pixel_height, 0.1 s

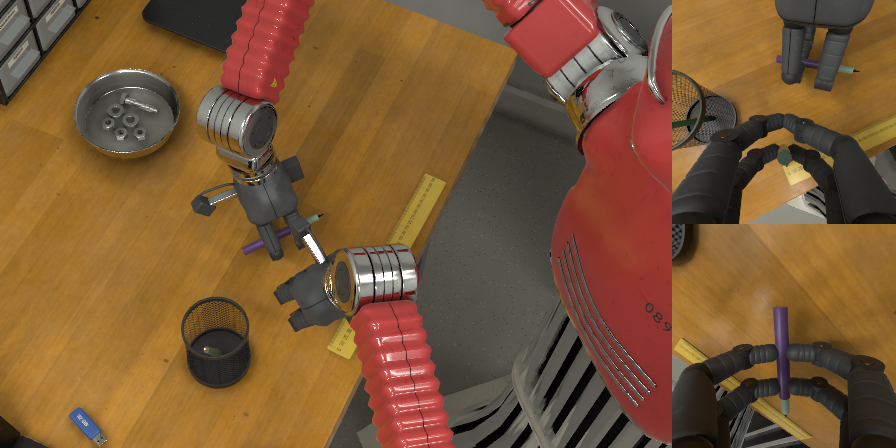R -17 1220 713, 23 97 -9, -36 17 92, 5, tips 18 -11 129, 18 10 129, -18 10 129, -18 -11 129. L 14 1170 604, -29 88 38, 78 -1 62, 0, tips 18 4 145, 18 -5 145, -18 -10 146, -18 11 146. Camera 1257, 4 86 52, 100 -4 0

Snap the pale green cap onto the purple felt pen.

R284238043498517490495t500512492i500481487m500480487r500520487 L306283109503494501500t500478486i500533477m500537476r500463476
